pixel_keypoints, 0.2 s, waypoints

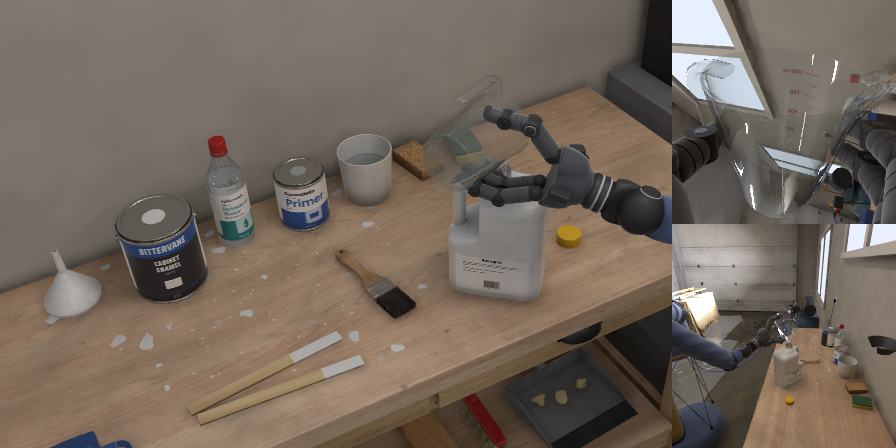R 236 -123 1411, -91 -39 14, -17 66 73, 107, tips 0 -65 177, 15 65 178, -15 64 178. Camera 1174, -10 -77 -64

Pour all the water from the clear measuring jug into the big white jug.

R716424500659338505636417495t500533497i500476500m500473499
